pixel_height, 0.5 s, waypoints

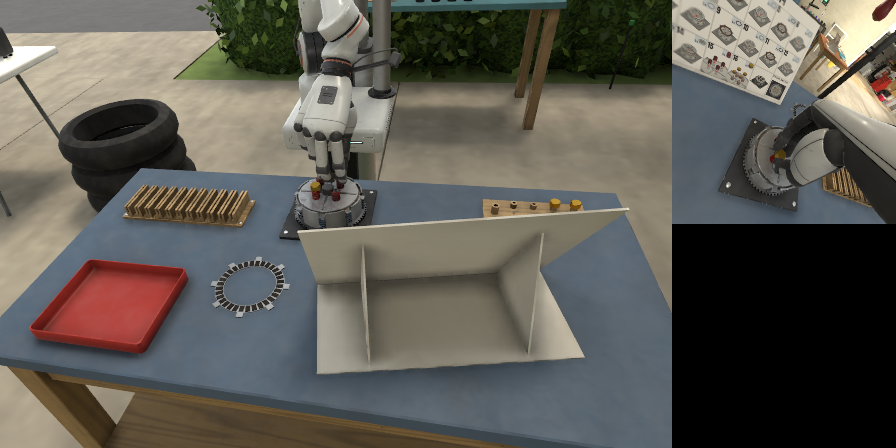R -29 531 821, 0 100 1, -35 1 -94, 11, tips 21 50 176, 34 82 178, 9 82 177, -15 61 79, -32 60 72. Base. Camera 636, -4 64 77, 100 7 0

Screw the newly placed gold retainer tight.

R339170105500589502489t502511497i499494498m500494498r500500500l501500501 B500500500
